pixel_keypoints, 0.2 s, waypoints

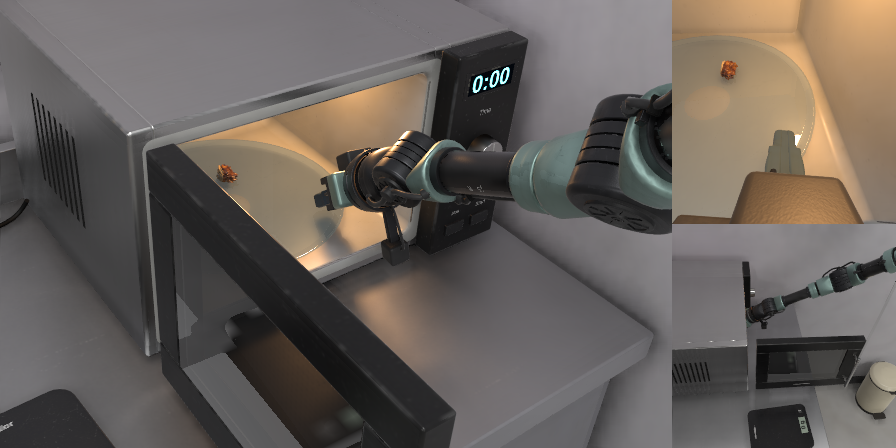R -14 -32 1112, -36 10 93, 90 -20 38, 0. Camera 652, 6 -81 -58

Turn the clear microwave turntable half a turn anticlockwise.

R522444469472468469486462470
